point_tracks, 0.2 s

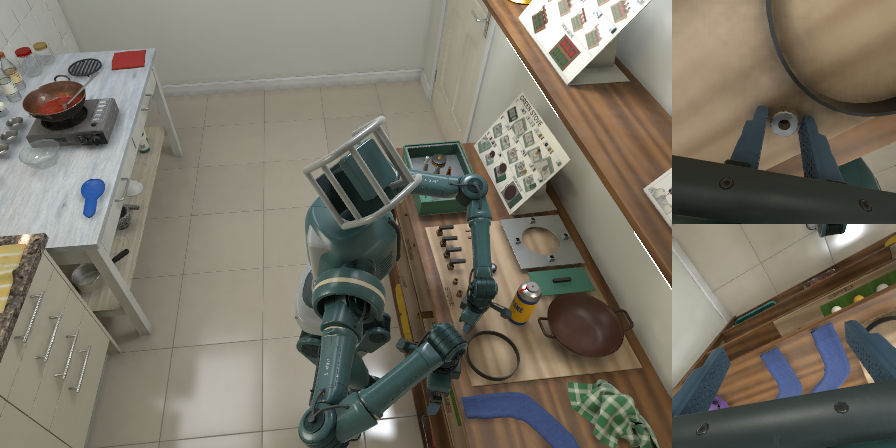R 225 373 1122, 1 66 75, 16 -74 65, 110. L 424 320 1530, 2 66 75, -64 59 -50, 31. Base. Camera 1390, -1 -66 -75
0: (439.6, 360.7, 1.032)
1: (431.0, 411.5, 1.080)
2: (432.8, 357.8, 1.164)
10: (476.5, 303.9, 1.440)
11: (464.7, 329.6, 1.517)
12: (472.7, 318.5, 1.543)
base: (0.000, 0.000, 0.000)

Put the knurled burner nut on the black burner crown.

10: (476.5, 303.8, 1.440)
11: (465.9, 327.9, 1.521)
12: (471.6, 320.1, 1.539)
